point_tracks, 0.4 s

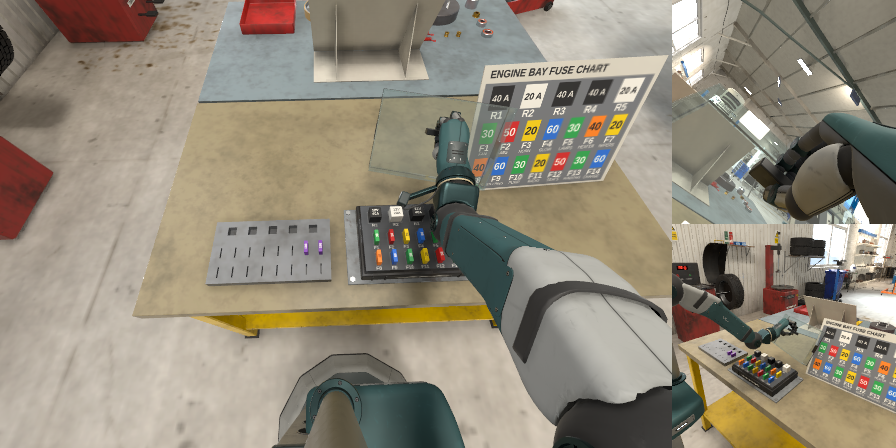R 224 -195 571, 14 -47 87, 9 -87 -48, 7, tips 15 35 124, 20 57 125, 4 57 125. Base. Head 88 62. Camera 613, 0 -47 -88
0: (453.6, 143.8, 0.466)
1: (437.8, 138.3, 0.577)
2: (441.3, 125.5, 0.565)
3: (0.015, 0.035, 0.124)
4: (0.020, 0.057, 0.125)
5: (0.004, 0.057, 0.125)
base: (0.000, 0.000, 0.000)
head: (1.536, 1.082)

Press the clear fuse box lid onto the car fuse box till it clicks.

0: (464.7, 126.8, 0.426)
1: (446.0, 122.6, 0.535)
2: (449.0, 112.0, 0.526)
3: (0.017, 0.055, 0.116)
4: (0.020, 0.044, 0.120)
5: (0.004, 0.051, 0.122)
